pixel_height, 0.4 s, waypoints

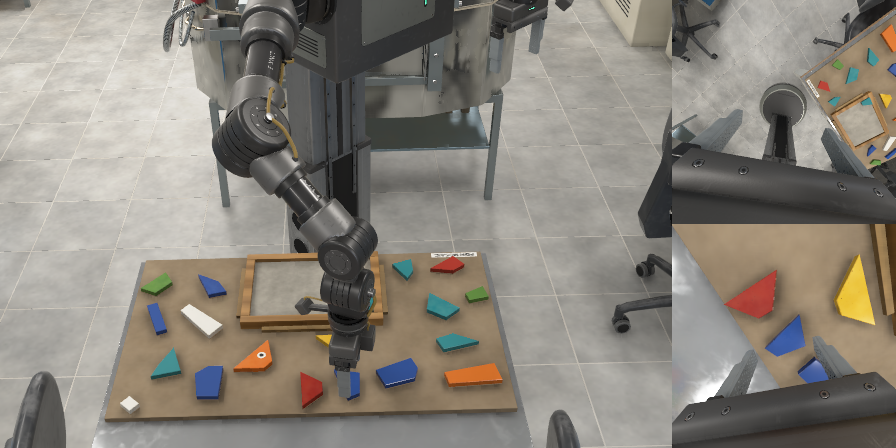R -3 1115 1008, 0 100 0, 21 0 98, 78. L 337 735 1486, 0 100 0, -75 0 -66, 110. Base. Camera 1172, -1 61 79, 100 2 0

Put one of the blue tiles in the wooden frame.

R348380035500500500500 L514055437 B500500500
